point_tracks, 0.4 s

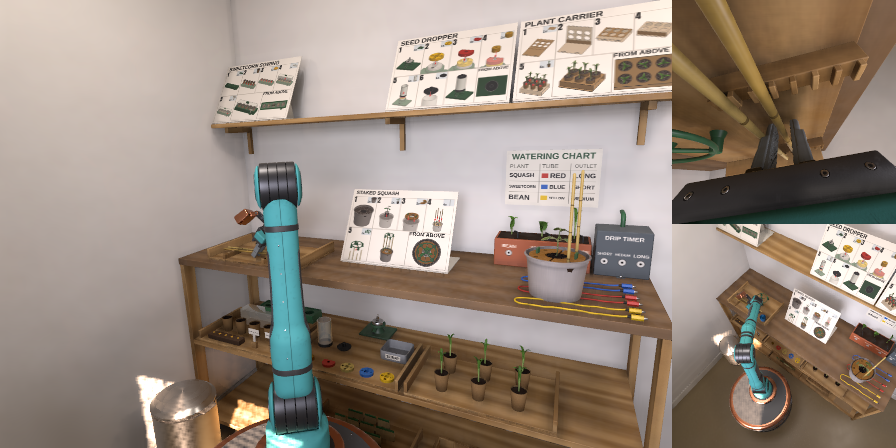R -327 121 1724, -50 73 47, -48 22 -85, 18. Base. Camera 501, -5 -98 -22
0: (268.1, 231.4, 1.668)
1: (258.6, 251.1, 1.740)
2: (252.7, 253.6, 1.708)
base: (0.000, 0.000, 0.000)

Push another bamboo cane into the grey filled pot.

0: (267.9, 231.4, 1.668)
1: (257.1, 251.7, 1.732)
2: (254.0, 253.0, 1.715)
